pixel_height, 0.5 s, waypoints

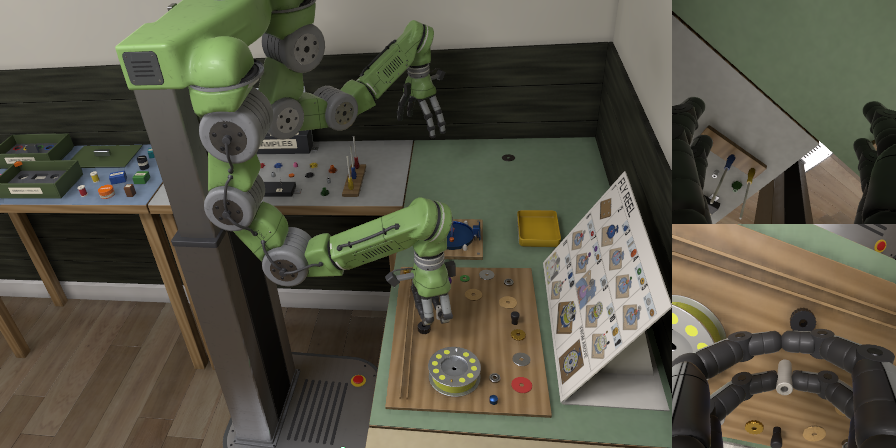R 92 975 994, 0 100 -1, -18 1 98, 0, tips 18 -8 130, 18 5 130, -18 12 130, -18 -12 131. L 146 862 1669, 0 100 0, 54 0 -84, 126, tips 18 74 147, 18 -74 147, -18 -74 147, -18 74 147. Base. Camera 1041, -7 58 81, 99 12 0

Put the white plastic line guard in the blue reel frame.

R433259057501499500500t500502499i500498499m500496498r500504498 L420122179 B500500500
